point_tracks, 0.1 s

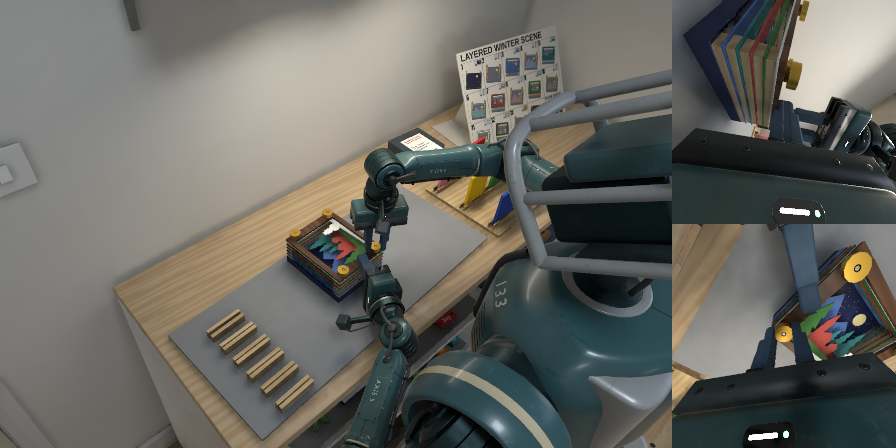R 86 46 1109, -2 72 69, -98 12 -17, 22. L 57 78 1080, -28 -63 73, 2 -76 -65, 0. Base. Camera 1694, 3 -72 -69
0: (379.0, 202.5, 1.026)
1: (383.7, 242.7, 1.112)
2: (365.0, 245.3, 1.105)
10: (381.5, 301.8, 0.993)
11: (362.3, 256.5, 1.074)
12: (361.8, 263.2, 1.087)
base: (0.000, 0.000, 0.000)

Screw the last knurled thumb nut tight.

0: (378.4, 202.5, 1.026)
1: (381.3, 243.1, 1.111)
2: (366.4, 244.8, 1.106)
10: (381.1, 303.3, 0.996)
11: (361.8, 258.6, 1.078)
12: (361.4, 265.6, 1.091)
